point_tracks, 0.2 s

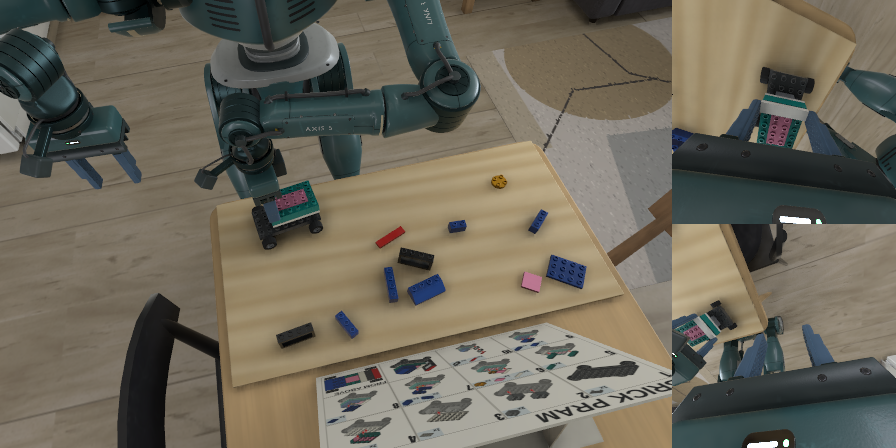R -345 -74 653, 4 51 86, -99 16 -4, 50. L -127 -43 781, 4 51 86, -35 -80 49, 63. Base. Camera 752, -4 -50 -86
0: (68.7, 120.9, 0.549)
1: (136.9, 172.5, 0.654)
2: (91.5, 179.3, 0.651)
10: (253.7, 158.9, 0.677)
11: (261.5, 183.1, 0.801)
12: (273.4, 217.5, 0.760)
base: (0.000, 0.000, 0.000)

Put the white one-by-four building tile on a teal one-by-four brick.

0: (68.8, 120.9, 0.549)
1: (137.0, 172.4, 0.654)
2: (91.6, 179.3, 0.651)
10: (255.3, 158.3, 0.678)
11: (263.7, 184.8, 0.798)
12: (273.9, 214.4, 0.764)
